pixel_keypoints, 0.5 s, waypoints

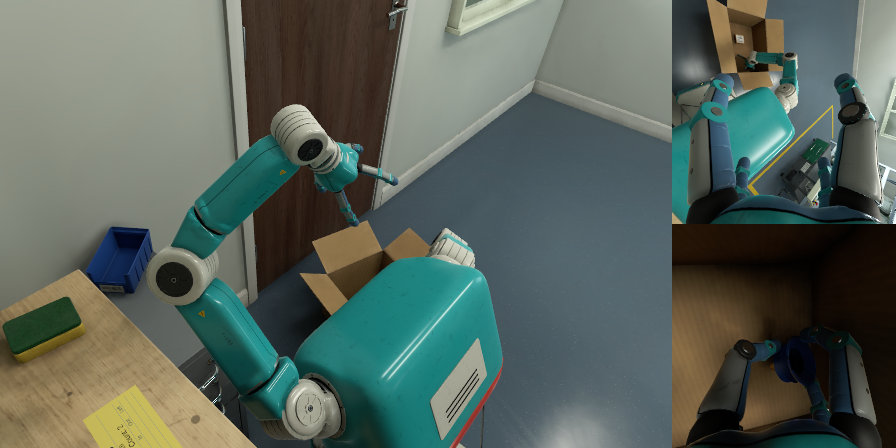R 261 446 1764, 20 78 60, -26 63 -73, 34, tips 0 -14 124, 32 0 123, 0 34 127, -101 0 103. L 38 -74 887, 44 28 86, 7 -96 27, 126, tips 0 73 123, 73 0 123, 0 -73 123, -73 0 123. Camera 1545, 7 -74 -66

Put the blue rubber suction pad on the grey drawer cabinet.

R562586432566615432564629437t500507497i500500500m500491498r500500500 L491403500
